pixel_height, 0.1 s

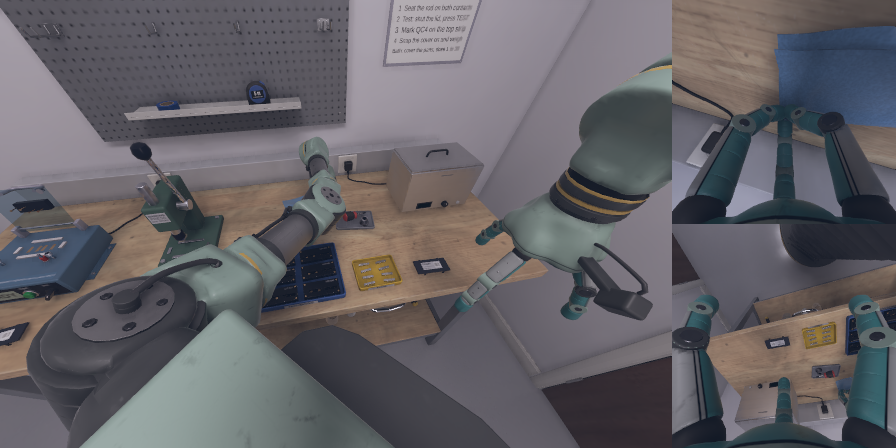R 250 300 173, 0 100 0, -83 0 56, 142, tips 0 -82 147, 71 41 147, -71 41 147. L -36 561 748, 14 90 41, -63 40 -66, 0, tips 0 8 147, 5 -3 147, -9 -4 147. Camera 597, 0 72 70, 100 0 0

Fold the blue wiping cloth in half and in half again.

R503279297500500500500 L324182072489508508511t500484491i479512485m521511486
